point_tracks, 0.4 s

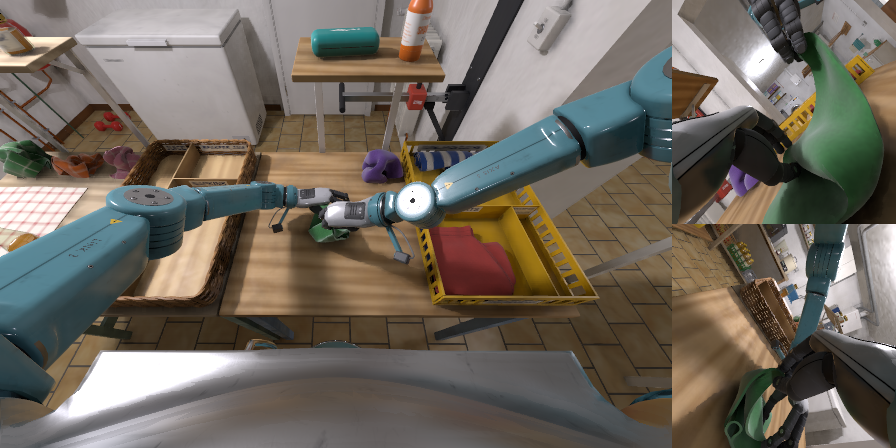R -4 3 538, -22 19 96, -97 -18 -19, 0, tips 15 43 122, 20 55 125, 4 51 123. L 11 -36 671, 64 36 68, -77 41 50, 26, tips 15 -27 124, 21 -68 125, 4 -68 125. Base. Head 0 57. Camera 582, 0 -54 -84
0: (346.9, 212.7, 0.424)
1: (337.3, 225.0, 0.540)
2: (329.2, 223.5, 0.537)
3: (0.015, 0.043, 0.122)
4: (0.020, 0.055, 0.125)
5: (0.004, 0.051, 0.123)
10: (310.2, 192.6, 0.590)
11: (332.9, 214.1, 0.683)
12: (344.8, 207.4, 0.660)
13: (0.015, -0.027, 0.124)
14: (0.021, -0.068, 0.125)
15: (0.004, -0.068, 0.125)
base: (0.000, 0.000, 0.000)
head: (0.001, 1.000)

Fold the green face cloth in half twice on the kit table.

0: (347.0, 212.7, 0.424)
1: (337.3, 225.0, 0.541)
2: (329.2, 223.5, 0.537)
3: (0.017, 0.053, 0.118)
4: (0.020, 0.048, 0.122)
5: (0.005, 0.050, 0.123)
10: (309.8, 193.8, 0.593)
11: (334.5, 213.8, 0.682)
12: (342.9, 208.9, 0.666)
13: (0.015, -0.033, 0.124)
14: (0.021, -0.059, 0.125)
15: (0.004, -0.060, 0.125)
